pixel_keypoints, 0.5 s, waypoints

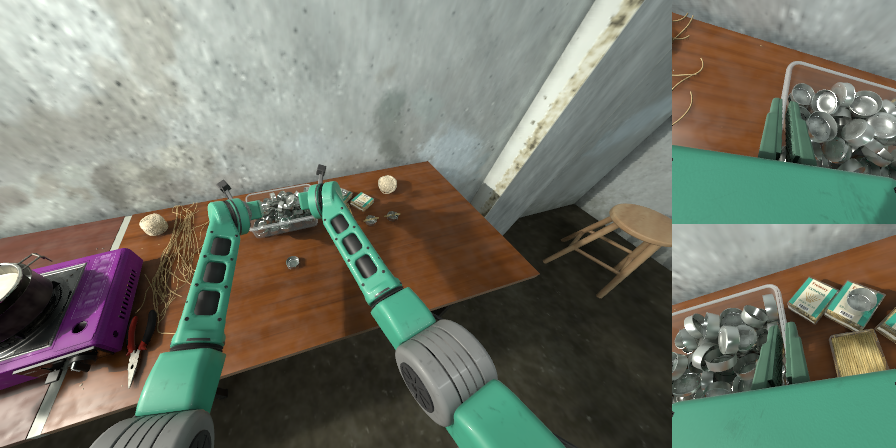R -76 -94 765, -22 -16 96, 96 -20 19, 7. L -287 -48 725, -21 -16 96, 96 -21 18, 7. Base. Head -17 49. Camera 532, 0 -66 -75

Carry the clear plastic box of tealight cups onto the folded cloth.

R483440365474441388480440386 L394463355406459379400461381 B500500500
